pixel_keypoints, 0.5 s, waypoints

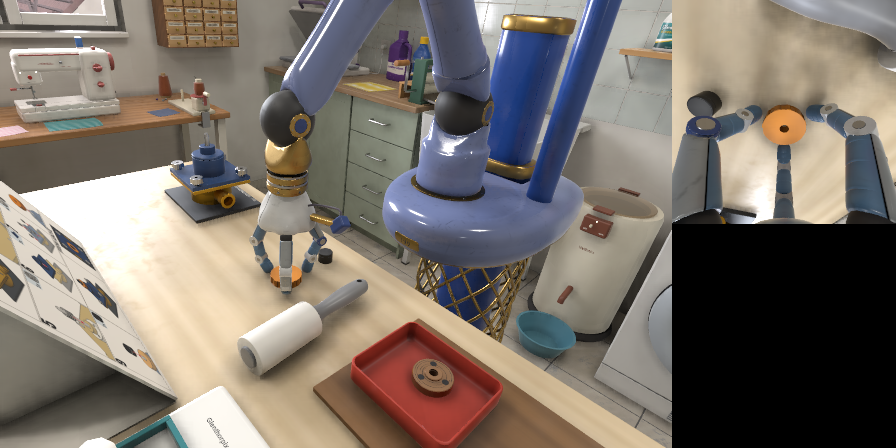R -81 78 667, -6 87 48, -83 22 -51, 57, tips 0 -36 146, 32 18 146, -31 18 147. Base. Camera 410, 6 -88 -48

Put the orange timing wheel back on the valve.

R451472500464563491436576509t500508499i492495499m510494498 B500500500
